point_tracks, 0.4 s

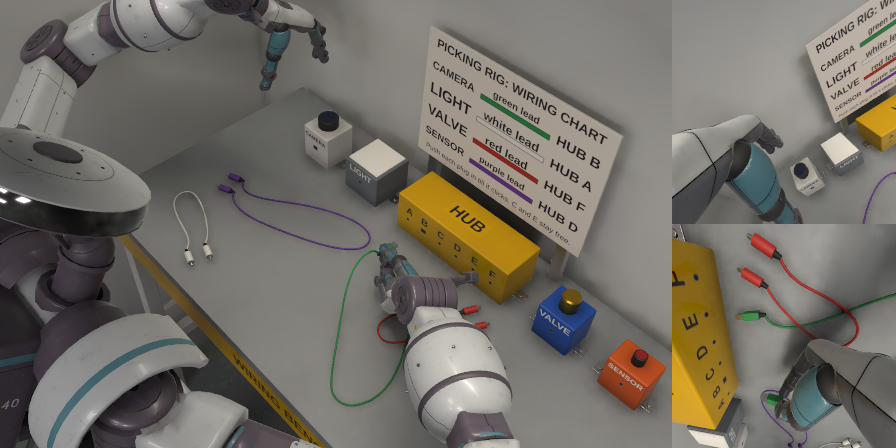R 96 65 1477, -28 -66 70, -10 75 66, 0, tips 21 45 153, 24 72 155, 9 56 79. L -83 -311 1501, 0 67 74, -75 49 -45, 119, tips 22 14 152, 30 -130 154, 6 -130 154. Base. Camera 1209, 0 -67 -74
0: (405.1, 300.9, 1.393)
1: (384.9, 252.6, 1.471)
2: (383.5, 259.9, 1.484)
3: (0.021, 0.045, 0.153)
4: (0.024, 0.072, 0.155)
5: (0.009, 0.056, 0.079)
10: (290.3, 13.8, 1.412)
11: (265.6, 81.1, 1.470)
12: (319.5, 53.0, 1.532)
13: (0.022, 0.014, 0.152)
14: (0.030, -0.130, 0.154)
15: (0.006, -0.130, 0.154)
base: (0.000, 0.000, 0.000)

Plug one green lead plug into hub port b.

0: (421.3, 291.5, 1.415)
1: (399.3, 244.6, 1.492)
2: (397.8, 252.0, 1.505)
3: (0.024, 0.059, 0.149)
4: (0.026, 0.058, 0.149)
5: (0.009, 0.055, 0.079)
10: (290.3, 13.8, 1.412)
11: (265.6, 81.1, 1.470)
12: (319.6, 53.0, 1.532)
